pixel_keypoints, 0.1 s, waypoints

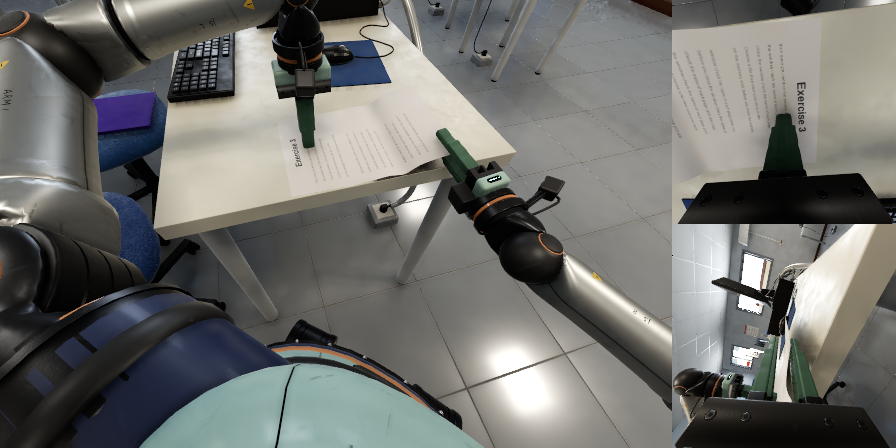R 183 -141 464, -28 -80 53, 16 51 85, 16. L -52 -156 504, -1 55 83, -97 21 -14, 0. Camera 1083, 0 -56 -83

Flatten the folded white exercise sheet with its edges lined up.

R627419560593339554591363551 L466280503465377502479373504
